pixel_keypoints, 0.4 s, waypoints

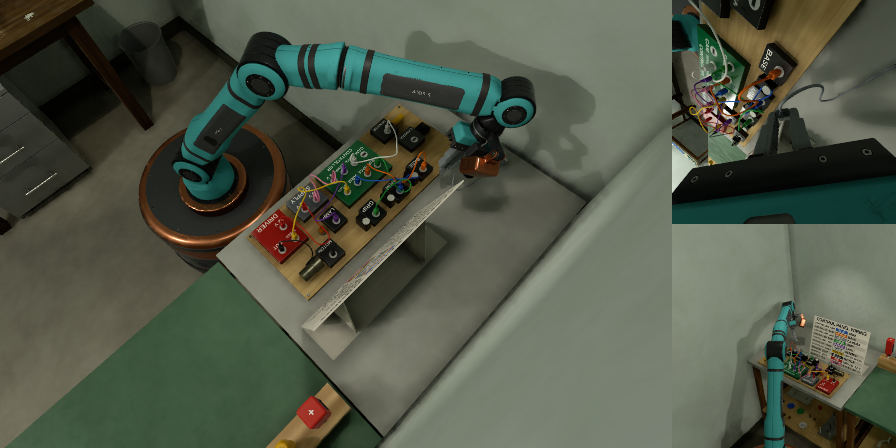R 283 -155 1061, -42 46 78, 90 15 40, 17. Camera 1019, -7 -43 -90

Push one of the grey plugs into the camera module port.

R629344532595374544600372538
